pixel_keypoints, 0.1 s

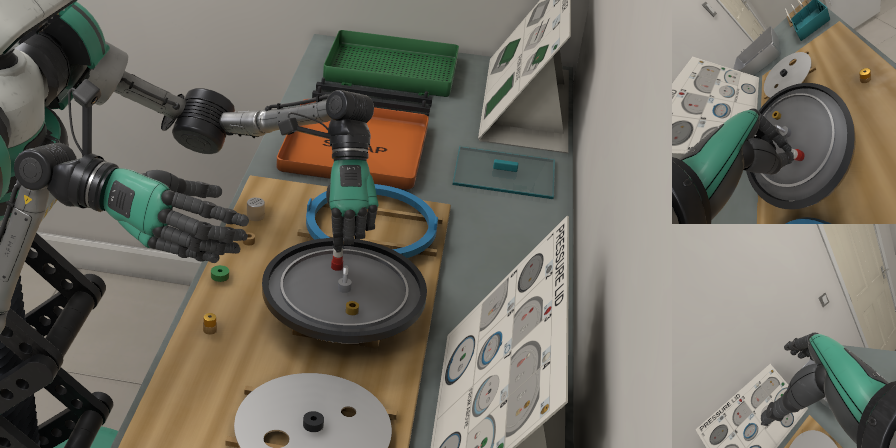R -132 -20 1324, 91 14 40, 33 35 -87, 96, tips 15 -12 123, 21 106 124, 4 106 125, -13 107 122, -28 104 102. L 5 30 1841, -5 84 54, -8 -55 83, 0, tips 15 -39 125, 17 -52 125, 6 -44 74, -10 -40 66, -21 -39 59. Base. Camera 1149, 6 -84 -55

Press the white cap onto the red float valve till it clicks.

R290452500 L506436501502524501503534501t500497499i500504499m500500500r500500500l500500500 B500500500
